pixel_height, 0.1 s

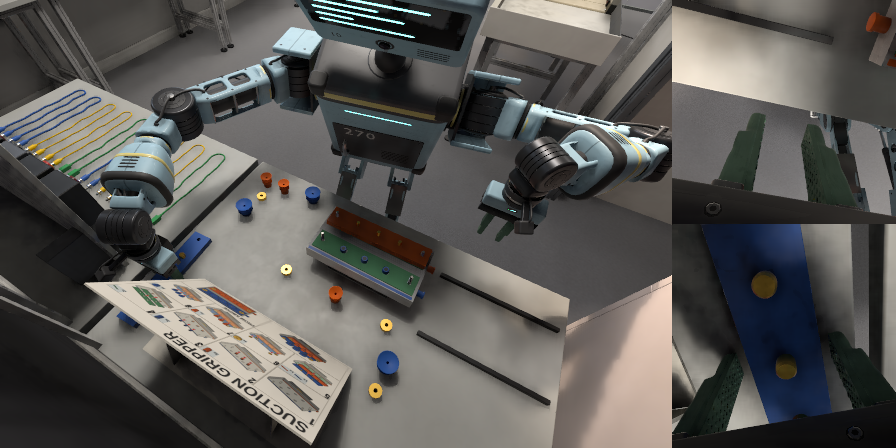R -394 714 341, -2 100 0, -90 -2 44, 68. L 370 571 390, 0 100 0, -87 0 49, 30. Base. Camera 729, 3 82 58, 100 -3 0

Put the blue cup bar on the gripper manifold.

R167273016500500500474 B500500500
